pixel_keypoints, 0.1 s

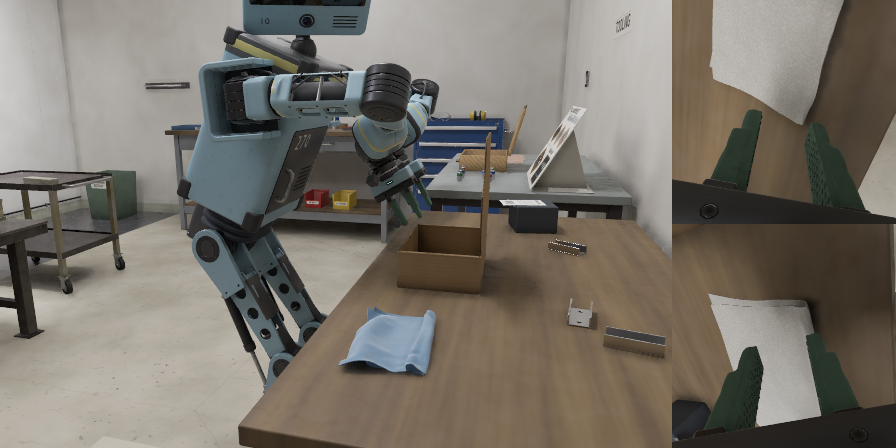R 196 -17 1422, 49 87 4, -81 44 38, 34. L 246 -54 1574, 49 87 5, -81 44 38, 34. Base. Camera 378, -1 -97 -23

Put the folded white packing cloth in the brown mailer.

R560419492586479497566488497 L572408494578471497595462498 B500500500
